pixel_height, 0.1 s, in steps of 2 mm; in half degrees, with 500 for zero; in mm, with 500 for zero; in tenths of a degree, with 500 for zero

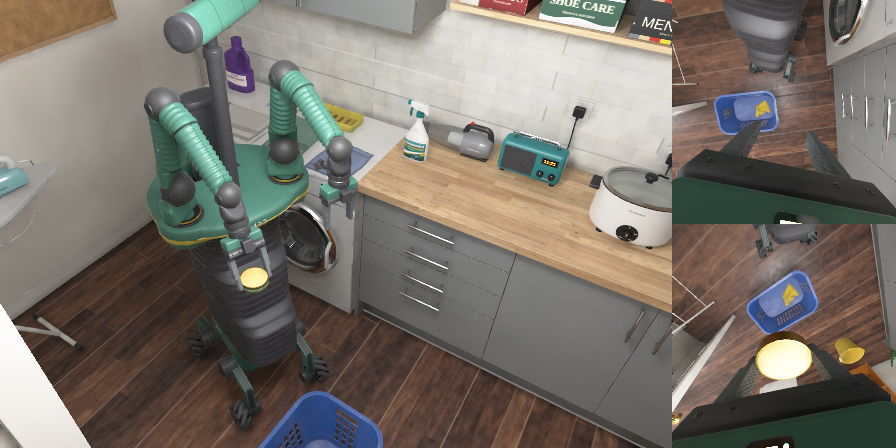R -226 1113 1035, 22 93 -30, 81 0 59, 81. L 17 1067 1245, 0 100 0, 81 0 58, 76. Base. Camera 2205, 1 66 75, 100 -1 0

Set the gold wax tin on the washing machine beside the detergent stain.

R253277547500500500490 L337219569500500500500 B482508549
